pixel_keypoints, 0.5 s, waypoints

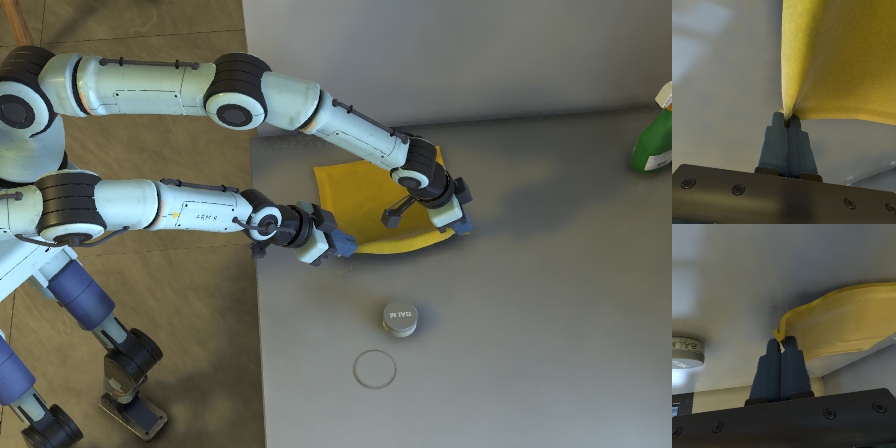R 18 37 1702, 64 23 73, -33 -78 53, 5. L 219 1 1727, 44 43 79, -20 -81 55, 4. Camera 2090, -1 -56 -83

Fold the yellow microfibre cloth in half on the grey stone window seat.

R458517453510552455504531457 L600459454625502456628515457
